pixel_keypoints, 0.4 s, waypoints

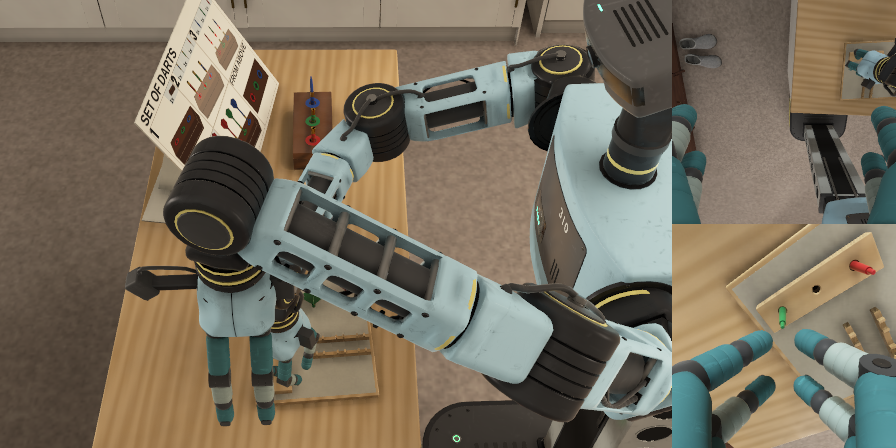R -70 222 1256, 9 66 75, 48 -69 55, 14, tips 18 -15 131, 19 15 131, -19 15 131, -19 -14 131. L -84 118 768, 1 63 78, -3 -78 63, 112, tips 19 66 131, 19 -66 131, -19 -66 131, -19 66 131. Base. Camera 1194, -1 -63 -78

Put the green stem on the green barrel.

R444664523448741520460712522i500500500m500500500r500500500 L398574500 B500500500
